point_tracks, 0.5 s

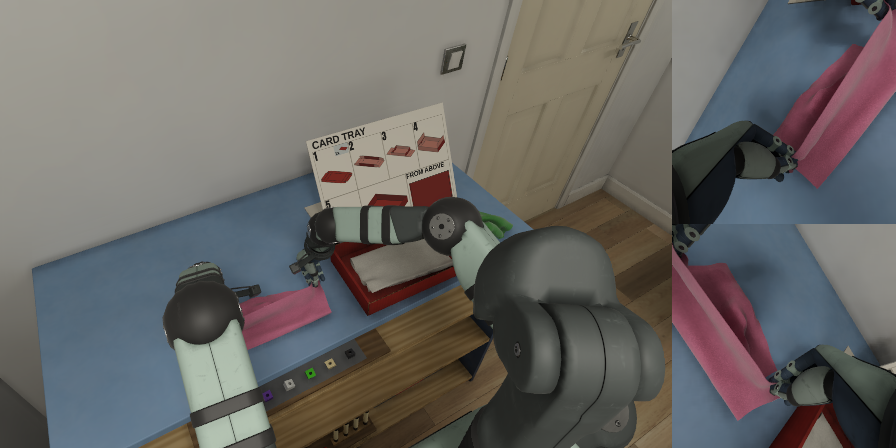R -51 137 1041, 19 86 47, -54 -30 78, 0, tips 12 37 104, 19 42 106, 2 42 105, -11 38 102. L -237 219 971, 12 89 44, 33 38 -86, 0, tips 13 -40 104, 21 -44 106, 3 -41 106, -11 -38 102. Base. Camera 911, 0 -71 -71
0: (301.3, 238.0, 0.984)
1: (315.2, 283.3, 1.033)
2: (310.8, 279.8, 1.048)
3: (0.012, 0.037, 0.104)
4: (0.019, 0.042, 0.106)
5: (0.002, 0.042, 0.105)
6: (-0.011, 0.038, 0.102)
10: (212.5, 277.4, 0.918)
11: (226.7, 326.1, 0.962)
12: (225.6, 320.8, 0.979)
13: (0.013, -0.040, 0.104)
14: (0.021, -0.044, 0.106)
15: (0.003, -0.041, 0.106)
16: (-0.011, -0.038, 0.102)
base: (0.000, 0.000, 0.000)

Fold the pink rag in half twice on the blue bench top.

0: (301.7, 237.5, 0.984)
1: (315.6, 282.8, 1.033)
2: (311.2, 279.2, 1.048)
3: (0.015, 0.057, 0.095)
4: (0.016, 0.028, 0.099)
5: (0.004, 0.036, 0.102)
6: (-0.011, 0.039, 0.102)
10: (212.5, 277.2, 0.916)
11: (226.6, 325.9, 0.961)
12: (225.5, 320.5, 0.979)
13: (0.015, -0.058, 0.095)
14: (0.016, -0.028, 0.099)
15: (0.004, -0.034, 0.102)
